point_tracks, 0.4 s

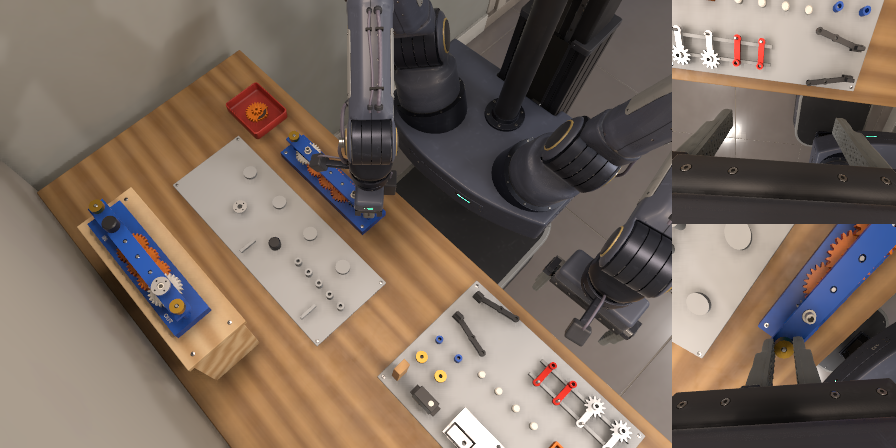R 63 -34 1023, 4 40 92, 6 -92 40, 20. L 360 130 823, 5 40 91, -70 -64 32, 110. Base. Camera 990, -4 -40 -91
0: (369.1, 174.1, 0.913)
1: (367.8, 214.3, 1.015)
2: (368.7, 195.4, 1.031)
10: (604.2, 285.3, 0.714)
11: (536.8, 280.1, 0.844)
12: (608.8, 338.9, 0.803)
base: (0.000, 0.000, 0.000)

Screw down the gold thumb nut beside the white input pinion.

0: (369.4, 174.3, 0.913)
1: (367.2, 213.4, 1.016)
2: (369.8, 196.5, 1.030)
10: (604.3, 285.4, 0.714)
11: (536.8, 280.2, 0.844)
12: (608.9, 339.1, 0.803)
